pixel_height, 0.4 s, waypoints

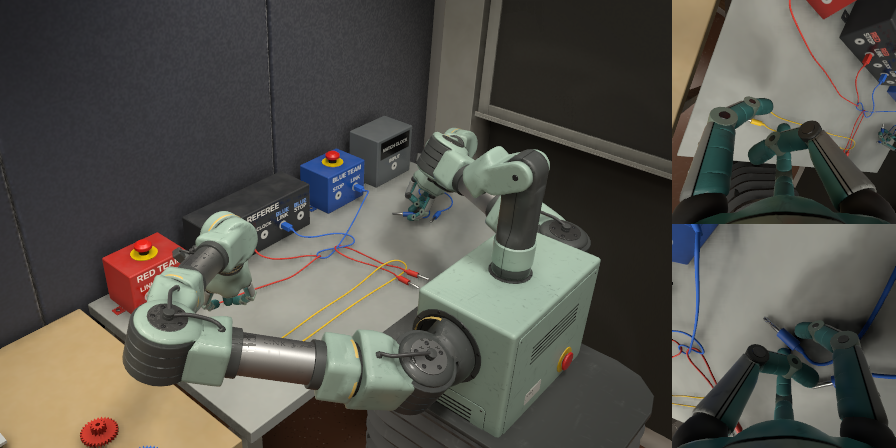R 204 1006 1699, -49 87 7, 86 50 -12, 33, tips 0 28 103, 20 12 147, -20 11 147. L -211 862 1124, -15 87 47, -26 -50 83, 33, tips 0 -29 102, 20 -11 147, -19 -11 147. Base. Camera 1027, 0 53 85, 100 -1 0

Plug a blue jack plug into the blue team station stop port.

R407209021500500500488t500500500i492496501m509496501 L224294166500500500499t500500500i500500500m500500500 B500500500
